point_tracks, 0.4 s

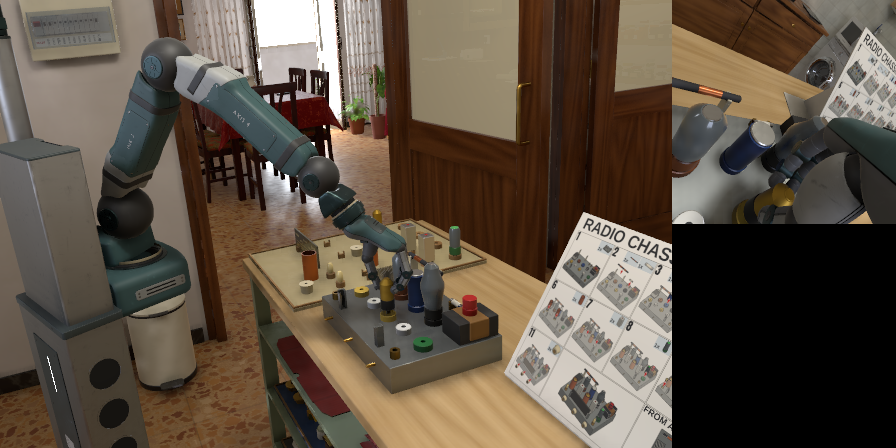R 96 111 1157, 8 94 32, 93 5 -37, 18, tips 15 29 124, 22 61 125, 4 63 125. Base. Camera 1422, -8 -94 -32
0: (382.9, 221.8, 1.119)
1: (376.8, 281.6, 1.164)
2: (396.0, 283.3, 1.150)
3: (0.015, 0.029, 0.124)
4: (0.022, 0.061, 0.125)
5: (0.004, 0.063, 0.125)
base: (0.000, 0.000, 0.000)

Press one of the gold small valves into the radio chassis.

0: (382.3, 223.8, 1.120)
1: (380.1, 283.8, 1.162)
2: (391.6, 284.8, 1.154)
3: (0.016, 0.043, 0.120)
4: (0.021, 0.052, 0.122)
5: (0.005, 0.058, 0.123)
